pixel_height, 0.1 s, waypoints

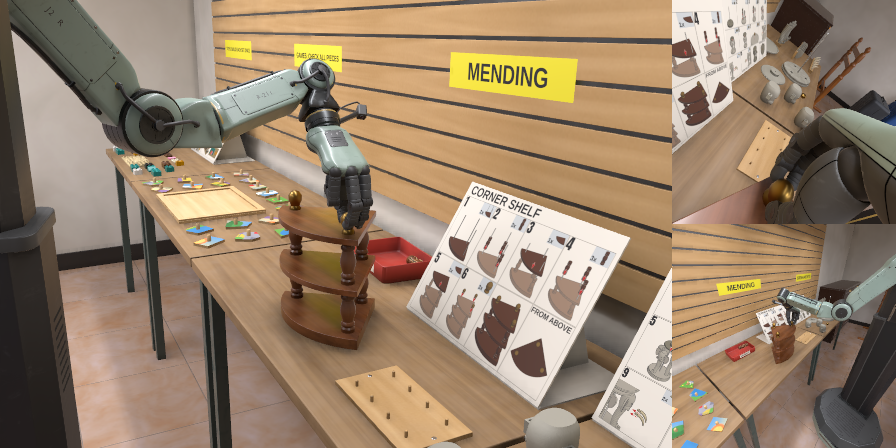R 22 327 1135, 0 100 0, 39 0 -92, 20, tips 19 36 148, 31 75 149, 8 76 149, -13 52 68. Base. Camera 576, 0 29 96, 100 0 0

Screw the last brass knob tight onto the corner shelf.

R347216248500500500502t499499500i499502501m500501500r500500500 B499500500
